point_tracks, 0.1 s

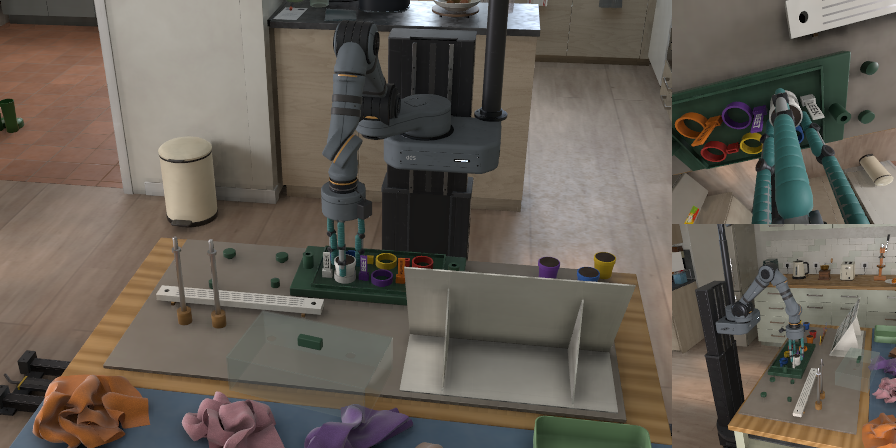R 22 92 2047, 3 88 48, -94 18 -28, 49. Base. Camera 1141, -2 -88 -48
0: (343.1, 217.3, 1.989)
1: (358.0, 259.3, 2.056)
2: (330.3, 265.1, 2.037)
base: (0.000, 0.000, 0.000)

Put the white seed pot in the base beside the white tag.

0: (343.1, 217.1, 1.989)
1: (360.9, 258.6, 2.058)
2: (327.2, 265.6, 2.035)
